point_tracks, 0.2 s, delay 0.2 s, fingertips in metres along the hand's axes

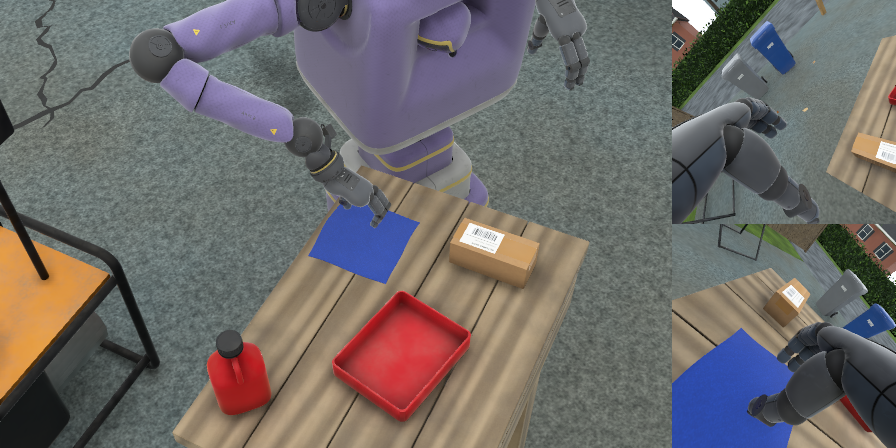R 48 -22 1654, 7 65 75, 89 31 -34, 52, tips 28 6 105, 26 73 106, 7 73 106. L 357 -264 1422, 6 65 75, -53 -62 58, 83, tips 17 11 104, 26 -92 107, 7 -92 107. Camera 2112, -6 -65 -75
0: (357.0, 167.6, 1.564)
1: (343.2, 206.1, 1.666)
2: (376.9, 217.4, 1.642)
3 thumb: (0.028, 0.006, 0.105)
4 index: (0.026, 0.073, 0.106)
5 middle: (0.007, 0.073, 0.106)
10: (561.9, 0.4, 1.331)
11: (531.6, 46.6, 1.451)
12: (573.5, 78.6, 1.392)
13 thumb: (0.017, 0.011, 0.104)
14 index: (0.026, -0.092, 0.107)
15 middle: (0.007, -0.092, 0.107)

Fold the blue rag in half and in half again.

0: (355.4, 181.6, 1.584)
1: (341.9, 218.8, 1.687)
2: (375.0, 230.1, 1.662)
3 thumb: (0.028, 0.006, 0.106)
4 index: (0.026, 0.074, 0.106)
5 middle: (0.007, 0.074, 0.106)
10: (561.8, 0.3, 1.331)
11: (531.6, 46.6, 1.451)
12: (573.5, 78.5, 1.392)
